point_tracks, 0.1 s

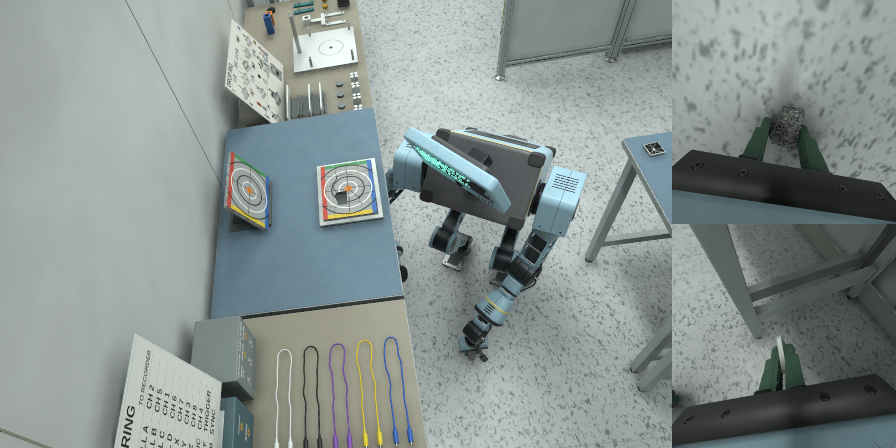R 188 386 2019, -18 94 29, -98 -21 7, 5. L 569 537 2165, 15 58 80, -98 17 7, 36. Base. Camera 2158, -15 -57 -80
0: (389.7, 294.1, 1.985)
1: (386.4, 322.5, 2.018)
2: (380.0, 321.1, 2.020)
10: (472.5, 339.9, 2.068)
11: (464.1, 352.2, 2.167)
12: (477.5, 350.1, 2.163)
base: (0.000, 0.000, 0.000)

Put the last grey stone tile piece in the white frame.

0: (389.7, 294.1, 1.985)
1: (385.7, 322.3, 2.018)
2: (380.7, 321.2, 2.020)
10: (472.8, 337.0, 2.044)
11: (465.4, 349.4, 2.142)
12: (476.6, 347.7, 2.139)
